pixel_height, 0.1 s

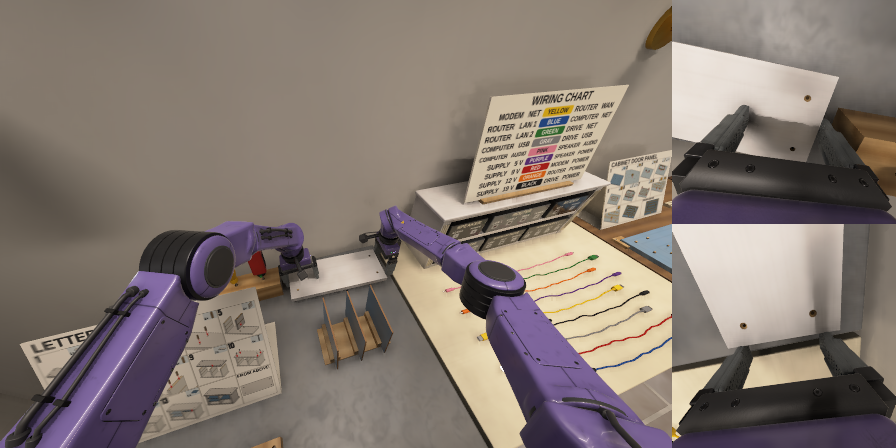R 179 677 536, 0 100 0, -25 0 97, 94. L -119 670 458, 10 99 2, -96 10 -25, 94. Base. Head -5 42. Camera 707, 0 67 74, 100 0 0

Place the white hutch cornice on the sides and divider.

R381258050499500503501 L303274056501500497499 B500500500
